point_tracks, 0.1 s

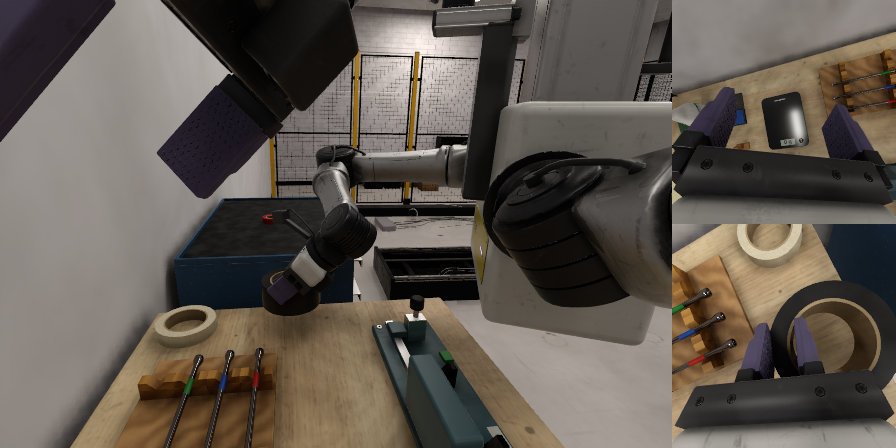R -101 121 641, -71 63 32, 17 -29 94, 24. L -90 -39 144, -69 72 8, 18 7 98, 94. Base. Camera 1315, 1 -95 -30
0: (325.7, 249.0, 0.602)
1: (276.8, 293.6, 0.620)
2: (284.3, 282.6, 0.662)
10: (317.9, -97.2, 0.135)
11: (198.8, 162.5, 0.200)
12: (-55.6, 54.0, 0.088)
base: (0.000, 0.000, 0.000)

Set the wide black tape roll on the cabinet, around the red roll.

0: (324.4, 246.1, 0.609)
1: (278.2, 287.3, 0.638)
2: (281.6, 282.3, 0.657)
10: (317.7, -97.5, 0.135)
11: (198.6, 162.4, 0.200)
12: (-56.1, 53.6, 0.088)
